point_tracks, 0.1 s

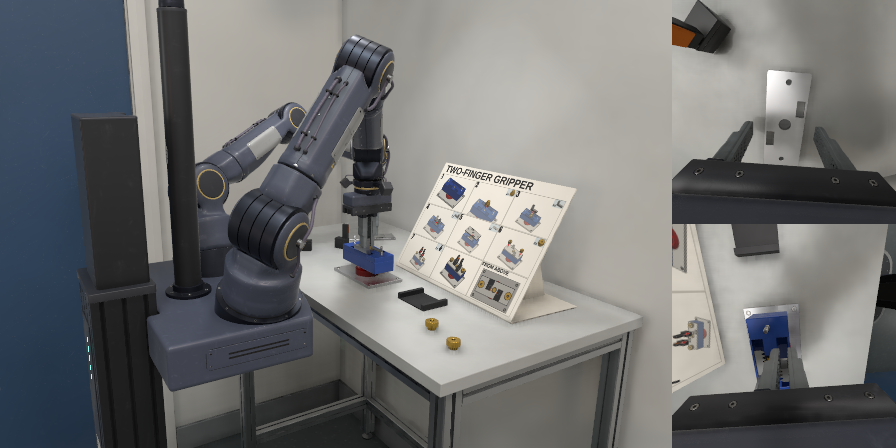R 74 42 1382, 0 97 25, -86 13 -49, 9. L 110 12 1771, -1 97 24, -13 -24 96, 78. Base. Camera 1326, 0 -97 -24
0: (366.5, 191.3, 1.353)
1: (370.9, 239.4, 1.390)
2: (360.8, 241.1, 1.375)
10: (371.6, 188.6, 1.742)
11: (367.8, 223.0, 1.818)
12: (373.8, 231.0, 1.724)
base: (0.000, 0.000, 0.000)

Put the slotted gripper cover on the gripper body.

0: (366.7, 192.0, 1.354)
1: (369.5, 240.3, 1.388)
2: (362.5, 241.5, 1.378)
10: (371.1, 193.2, 1.745)
11: (367.3, 227.3, 1.822)
12: (373.2, 235.5, 1.727)
